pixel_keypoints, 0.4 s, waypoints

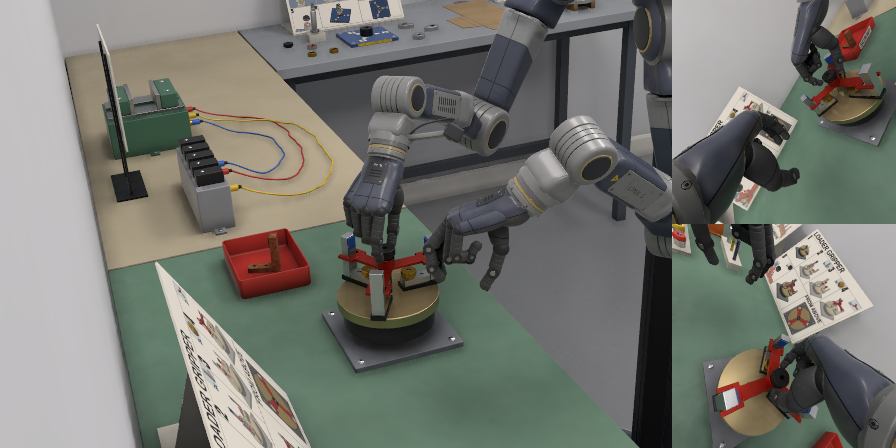R 76 37 1431, 8 89 44, -46 43 -78, 21, tips 14 21 124, 17 71 125, 6 45 70, -10 41 62, -21 41 56. L 175 71 1261, -15 93 33, 97 21 -15, 46, tips 15 -16 125, 24 -77 125, 6 -77 125, -10 -40 66, -21 -39 59. Base. Camera 1673, -8 -89 -44

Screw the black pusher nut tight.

R543429500551528496544540504t485511499i515489499m500500499r500500500l500500500 L643453500650584500600567500t500499500i500499500m500500500r500499499l500500500 B500500500
